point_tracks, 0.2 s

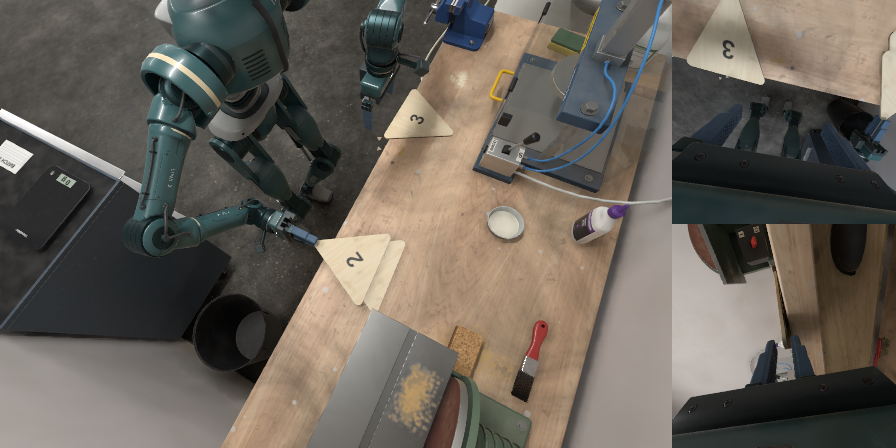R -61 47 911, 89 40 -23, 8 35 93, 21. L 106 -289 813, 8 35 93, -47 84 -28, 110. Camera 1752, -8 -35 -93
0: (275.9, 222.8, 0.939)
1: (311.7, 237.9, 0.892)
2: (313.9, 242.3, 0.930)
10: (380.3, 66.2, 0.701)
11: (366.5, 125.2, 0.795)
12: (389.3, 85.9, 0.831)

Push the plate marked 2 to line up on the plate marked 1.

0: (273.2, 222.0, 0.948)
1: (308.5, 236.9, 0.901)
2: (310.7, 241.4, 0.939)
